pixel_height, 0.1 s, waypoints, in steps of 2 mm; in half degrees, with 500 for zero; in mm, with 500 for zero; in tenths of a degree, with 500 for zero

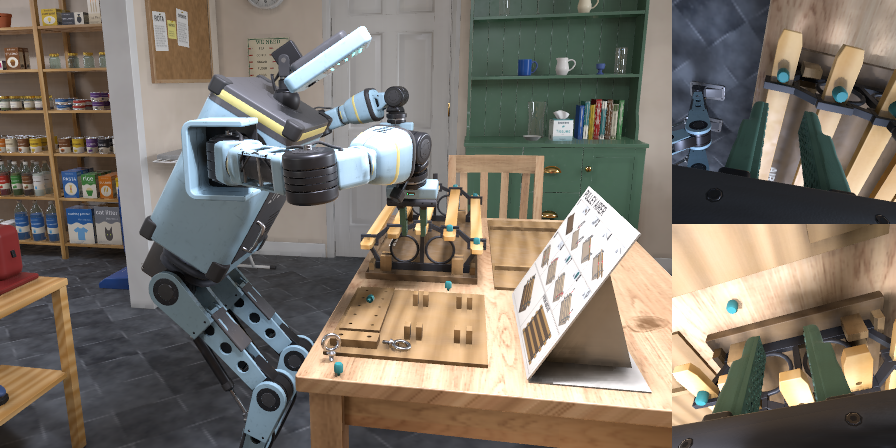R 175 340 1350, 8 96 27, -96 1 27, 31. L 204 264 2068, 0 100 0, 98 0 -22, 26. Base. Camera 1250, 0 23 97, 100 2 0

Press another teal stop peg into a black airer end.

R383249439476505508500 L395157493500500500500 B500500499
